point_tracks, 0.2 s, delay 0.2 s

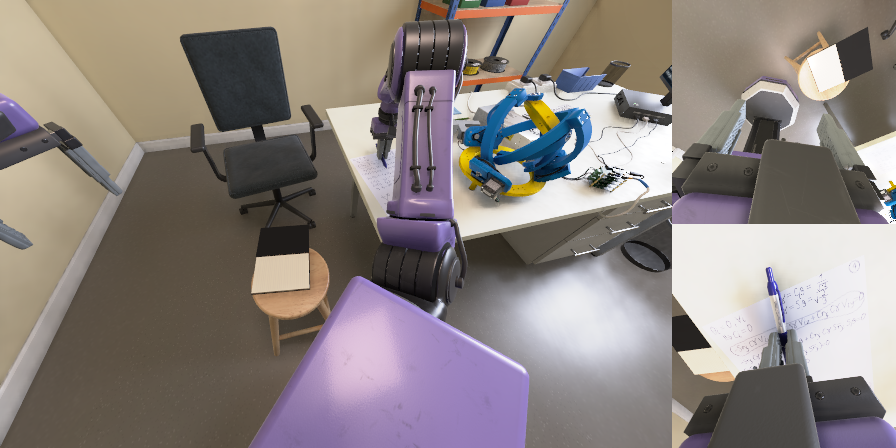R 161 -242 778, 0 62 79, 99 -11 8, 10. L -348 -20 288, 0 62 79, 52 -67 53, 94. Camera 1234, 0 -62 -79
0: (387.6, 119.4, 0.684)
1: (377.0, 153.7, 0.777)
2: (385.5, 153.0, 0.779)
10: (-67.6, 113.9, 0.193)
11: (111.0, 181.9, 0.318)
12: (7.0, 238.7, 0.258)

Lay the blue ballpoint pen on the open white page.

0: (389.2, 109.9, 0.661)
1: (379.6, 146.3, 0.755)
2: (385.4, 145.8, 0.756)
10: (-68.9, 114.2, 0.193)
11: (110.6, 182.1, 0.317)
12: (6.4, 239.0, 0.257)
